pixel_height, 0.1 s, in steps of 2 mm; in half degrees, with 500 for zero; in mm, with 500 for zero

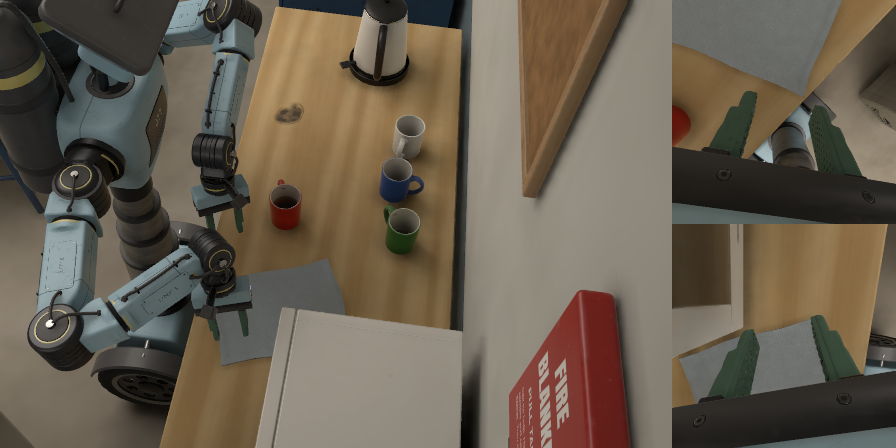R -144 1352 654, 13 94 -32, -99 9 -14, 47. L -170 1322 881, 7 97 -24, -92 -3 -39, 48. Camera 2393, 4 82 56, 100 -5 0

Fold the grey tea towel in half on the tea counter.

R229333503490502505500 L219247511497509499500
